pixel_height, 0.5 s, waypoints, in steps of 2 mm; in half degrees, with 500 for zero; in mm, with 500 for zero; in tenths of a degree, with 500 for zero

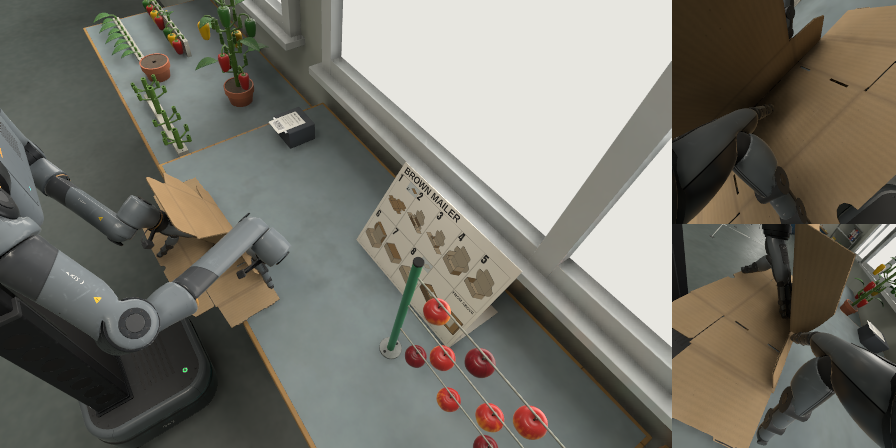R -195 1034 616, 6 99 -9, -54 10 84, 96, tips 17 -13 122, 32 134 106, 6 153 102, -22 144 96. L -440 1092 720, -13 99 -7, -89 -15 -44, 96, tips 15 30 114, 33 -144 96, 6 -157 96, -22 -145 96. Base. Camera 1895, 1 80 60, 100 -2 0

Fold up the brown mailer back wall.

R282266424501500500500t500500500i502509490m500500499r500500500 L186250395496500509500t500500500i501495494m500504505r500504505 B500500500
